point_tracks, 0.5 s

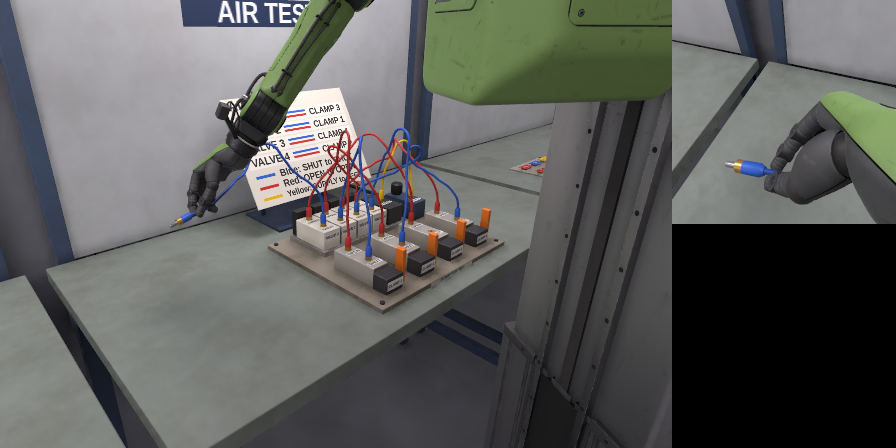R -259 -25 870, -19 96 -20, -74 -1 67, 0, tips 20 38 125, 21 57 126, 6 33 91, -11 40 108. Base. Camera 1361, 0 -92 -39
0: (214.4, 151.0, 0.894)
1: (201.8, 209.6, 0.864)
2: (196.1, 209.6, 0.877)
3: (0.020, 0.038, 0.125)
4: (0.021, 0.057, 0.126)
5: (0.006, 0.033, 0.091)
6: (-0.011, 0.040, 0.108)
base: (0.000, 0.000, 0.000)

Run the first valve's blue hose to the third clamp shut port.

0: (214.6, 151.0, 0.895)
1: (202.1, 209.5, 0.865)
2: (196.4, 209.5, 0.878)
3: (0.020, 0.043, 0.124)
4: (0.021, 0.052, 0.125)
6: (-0.010, 0.039, 0.106)
base: (0.000, 0.000, -0.165)
